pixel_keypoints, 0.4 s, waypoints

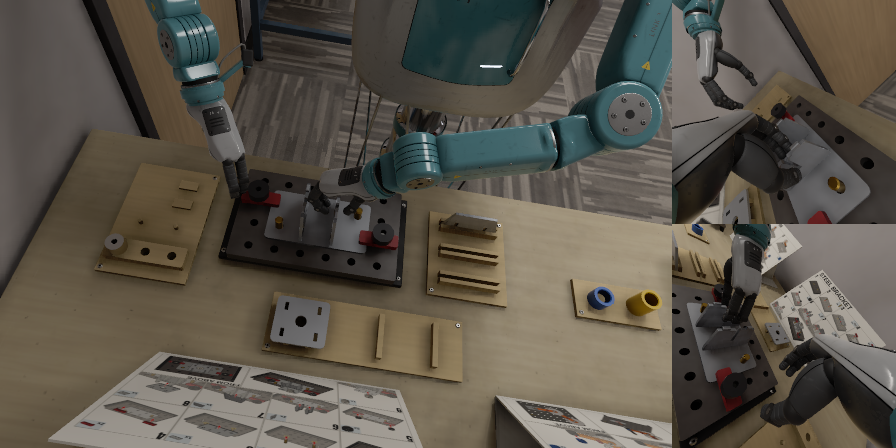R -180 -91 771, -10 48 87, 37 83 -42, 56, tips 15 11 124, 21 83 126, 4 82 126. L 2 -30 822, -9 49 87, 98 21 -2, 25, tips 16 -27 124, 24 -67 126, 7 -67 125. Base. Camera 800, 10 -48 -87

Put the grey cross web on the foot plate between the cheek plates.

R389352500391395502404449499t500499500i500500500m500500500 L510404472515467476490461475t500500500i500500500m500500500 B500500500
